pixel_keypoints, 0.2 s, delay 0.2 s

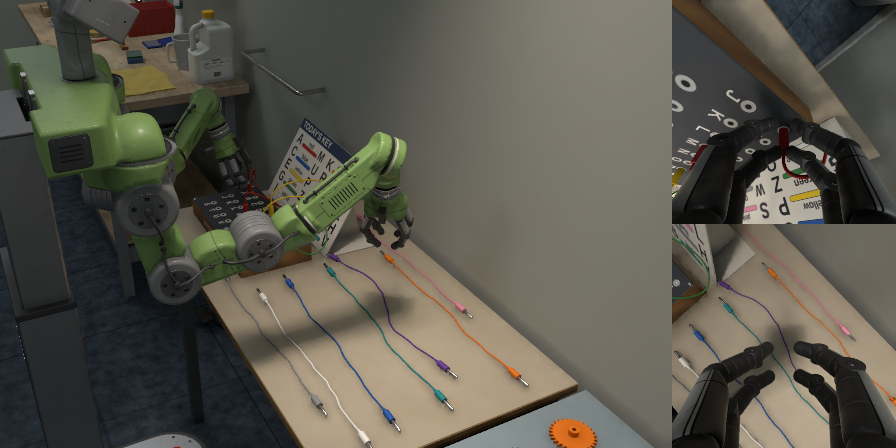R 116 30 1675, 7 66 74, 97 13 -21, 21, tips 18 -18 147, 18 19 146, -18 18 147, -18 -19 146. L -272 -126 2200, 38 85 37, 30 -49 82, 13, tips 18 14 147, 18 -15 146, -18 -9 146, -18 10 147. Base. Camera 1051, 1 -87 -49

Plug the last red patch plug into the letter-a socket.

R549463500539515501560520500t500500500i500500500m500501500r500499500 L390380499410429501404439498t500501500i500499500m500507498r500493498 B500500500
